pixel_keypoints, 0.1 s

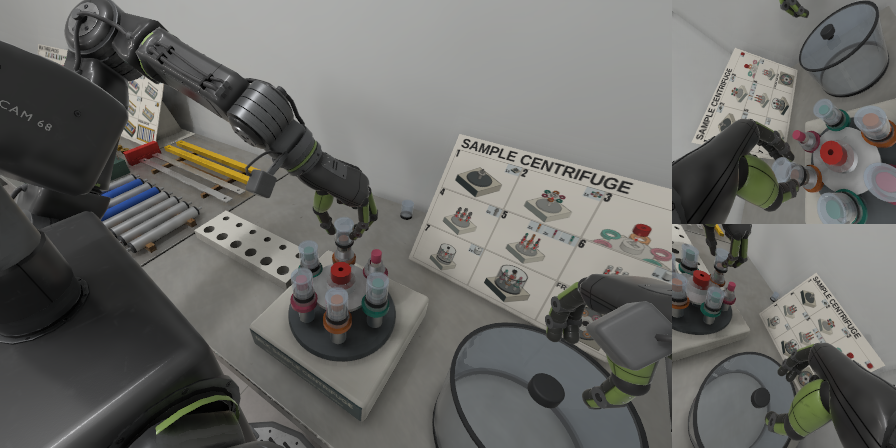R 238 134 313, 3 78 63, 12 -63 77, 49, tips 15 15 124, 23 79 126, 6 79 125, -10 40 66, -21 39 60. L 15 9 533, 4 67 74, -100 -4 9, 23, tips 15 -26 124, 24 -61 125, 7 -66 125, -10 -43 55, -22 -42 50. Base. Camera 550, -3 -78 -62

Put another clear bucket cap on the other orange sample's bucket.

R812580501757754506726659495t500499500m500500500r500500499l500500499 L507429510500511507517513509t502478494i498509497m499512495r500500500l500500500 B500500500
